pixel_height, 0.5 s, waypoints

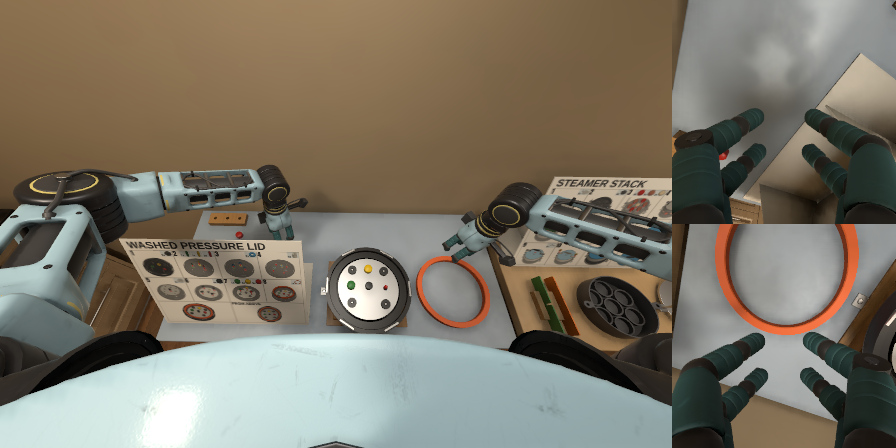R 339 574 243, 0 100 0, -91 0 -41, 32, tips 18 -24 131, 19 24 131, -19 23 131, -19 -23 131. L -176 624 320, -13 99 -7, 48 0 -87, 34, tips 18 25 131, 19 -25 131, -19 -25 131, -19 25 131. Base. Head 0 60. Camera 730, 0 87 49, 100 0 0

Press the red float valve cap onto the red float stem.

R458249156500500500499t500500500i500501500m500499500r500501500 L228230068491421508501t500500500i500500500m500500500r500499500 B500500500
